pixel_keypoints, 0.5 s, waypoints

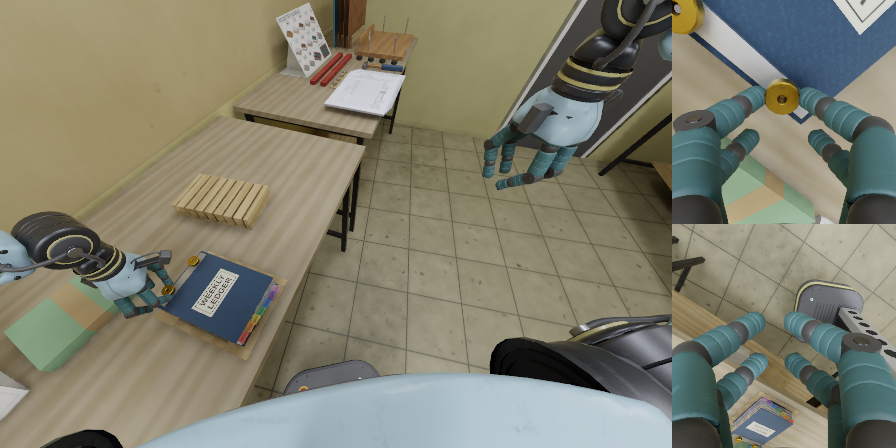R 290 -80 377, 0 60 80, 34 76 -56, 12, tips 18 -21 131, 19 8 131, -19 8 131, -19 -21 131. L -398 154 498, 0 59 80, 37 75 -55, 21, tips 19 17 131, 19 -20 133, -19 -28 131, -19 28 131. Base. Camera 571, 0 -59 -80

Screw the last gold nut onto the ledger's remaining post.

R729318500662418504679438496i500500500m500500500r500500500 L281559515319603519326586504t500493498i500510497m500500500r500500500 B500500500
